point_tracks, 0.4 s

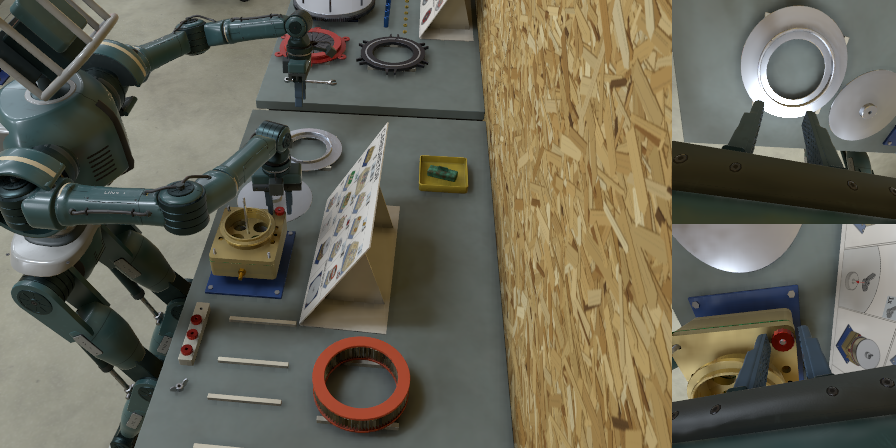R -133 -37 1625, 1 73 68, 100 -2 0, 32. L -98 -348 1901, -1 84 55, -10 54 -83, 43. Base. Camera 2019, -1 -73 -68
0: (275.4, 167.7, 1.543)
1: (268.0, 207.7, 1.625)
2: (290.1, 207.3, 1.625)
10: (298.7, 55.7, 1.836)
11: (297.9, 102.2, 1.875)
12: (301.3, 93.3, 1.928)
base: (0.000, 0.000, 0.000)

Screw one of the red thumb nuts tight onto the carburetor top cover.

0: (275.0, 168.1, 1.544)
1: (267.6, 208.6, 1.624)
2: (289.7, 207.0, 1.628)
10: (298.7, 55.8, 1.836)
11: (298.0, 102.3, 1.875)
12: (301.4, 93.4, 1.928)
